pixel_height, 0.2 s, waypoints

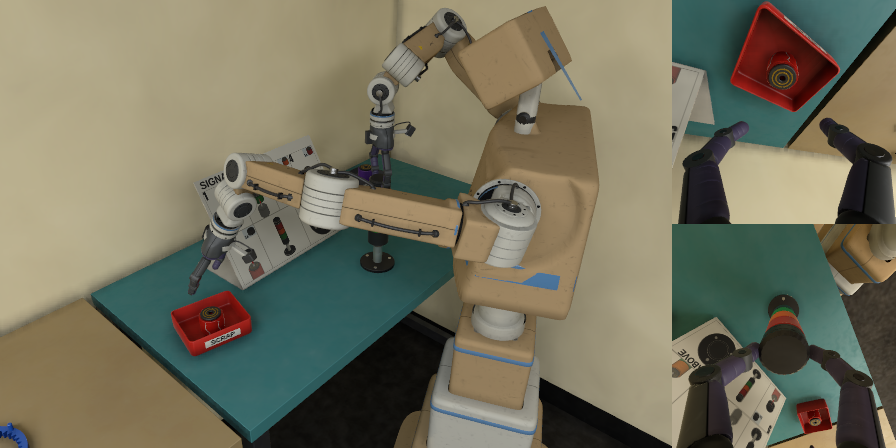R 104 614 1255, 0 100 -1, 26 -1 -97, 48, tips 0 -33 146, 0 32 146. L -299 717 987, -41 90 14, -34 0 -94, 80, tips 0 49 146, 0 -48 146. Base. Camera 871, -1 51 86, 100 1 0

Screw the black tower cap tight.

R379179256500554500485t500515497i500479495 L204275154500500500501t500500500i500500500 B500500500
